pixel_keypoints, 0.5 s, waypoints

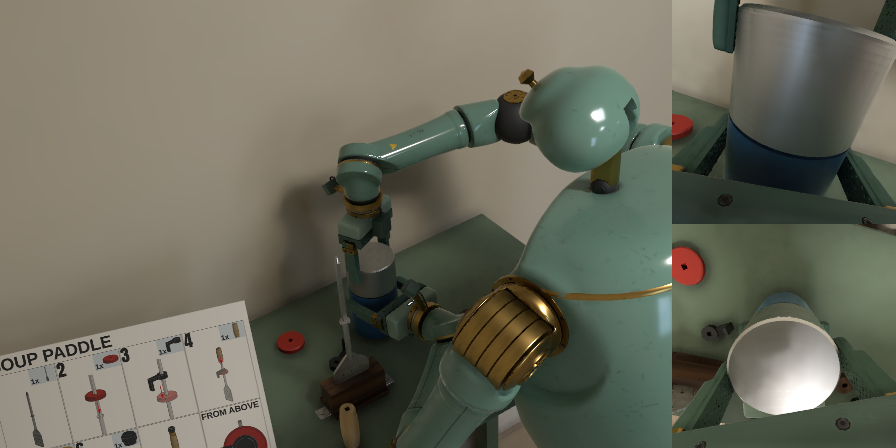R 62 69 1712, 10 80 59, 54 -54 64, 91. L 68 130 1760, -68 -31 67, 72 -47 51, 91. Base. Camera 1223, -10 -80 -59

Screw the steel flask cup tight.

R527476500512575506553534494 L581636500550583497517619503 B500500500
